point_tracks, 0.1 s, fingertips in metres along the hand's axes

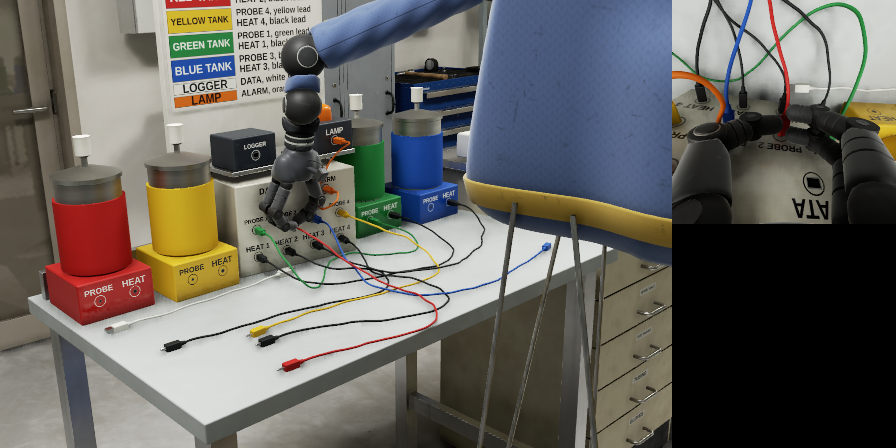R -92 3 1662, -9 91 41, -76 20 -62, 2, tips 0 -13 158, 15 12 160, -15 13 161. Base. Camera 575, -3 -96 -28
0: (295.7, 171.9, 1.614)
1: (295.7, 223.6, 1.669)
2: (287.4, 225.6, 1.656)
3 thumb: (0.000, -0.013, 0.158)
4 index: (0.015, 0.012, 0.160)
5 middle: (-0.015, 0.013, 0.161)
base: (0.000, 0.000, 0.000)

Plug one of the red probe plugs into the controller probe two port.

0: (294.3, 171.2, 1.618)
1: (294.0, 222.9, 1.673)
2: (286.5, 224.8, 1.660)
3 thumb: (0.000, 0.000, 0.149)
4 index: (0.015, 0.000, 0.153)
5 middle: (-0.015, 0.000, 0.153)
